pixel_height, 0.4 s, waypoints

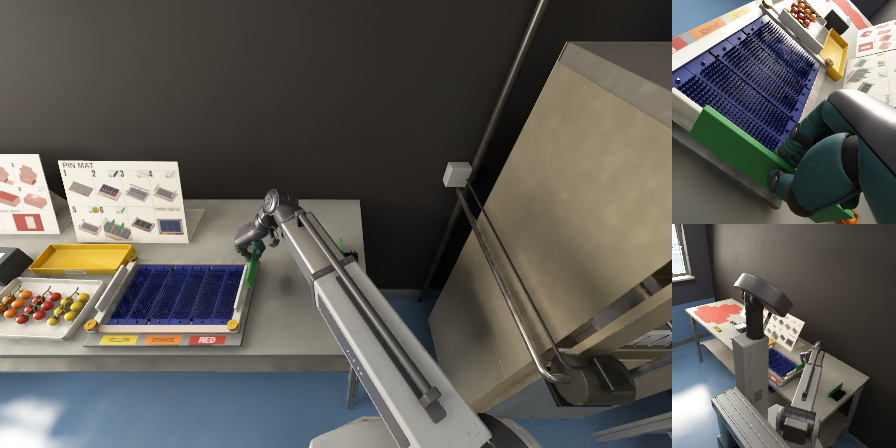R -248 691 532, 1 100 0, -100 1 -1, 0, tips 14 40 121, 22 55 121, 7 55 122, -8 29 71, -17 28 66. Base. Head 1 46. Camera 832, 0 72 70, 100 0 0

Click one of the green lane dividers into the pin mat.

R201264141500500501500t506532481i498482492m497484490r500500497l502501502 B500500500 E500500
